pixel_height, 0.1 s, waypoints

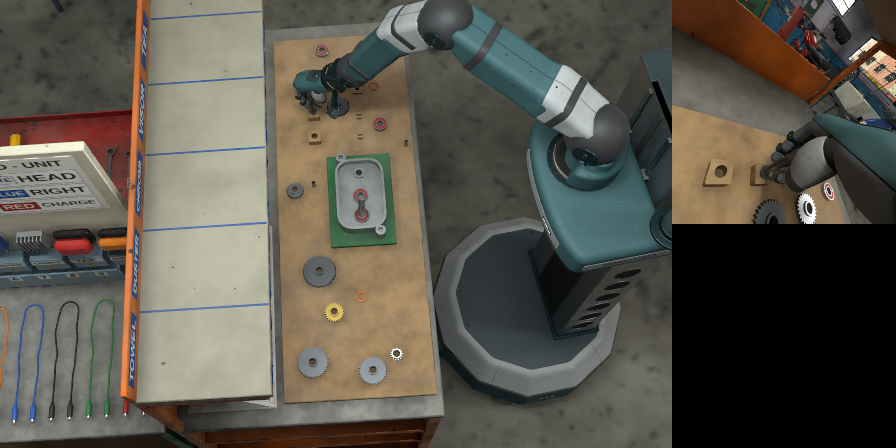R -133 1751 1013, 1 100 0, -87 0 49, 6, tips 15 35 124, 25 56 126, 6 57 125. Camera 1827, -4 93 37, 100 4 0

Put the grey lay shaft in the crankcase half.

R311097098500500500494t501509497i498495499m500496498
